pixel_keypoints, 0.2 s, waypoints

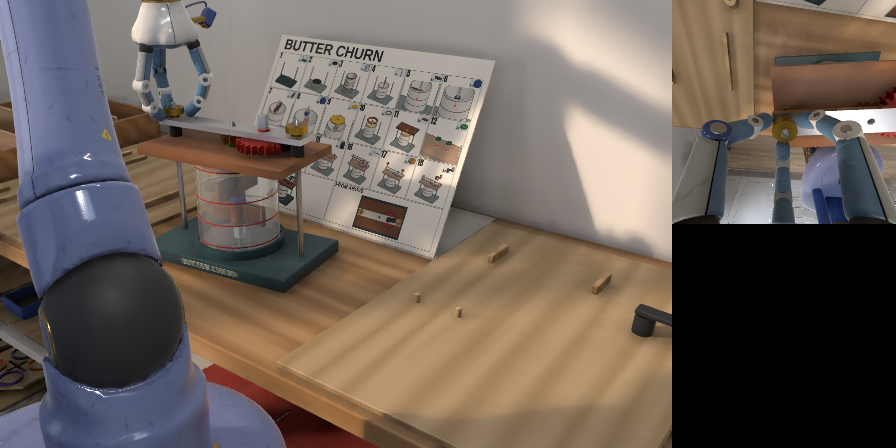R -236 -169 1073, 1 92 39, 46 34 -82, 33, tips 0 -24 146, 21 11 146, -23 11 147. Base. Camera 475, -1 -92 -39

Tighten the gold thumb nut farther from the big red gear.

R328198500332319502343332498t500501500i501501500m500500500 B500500500
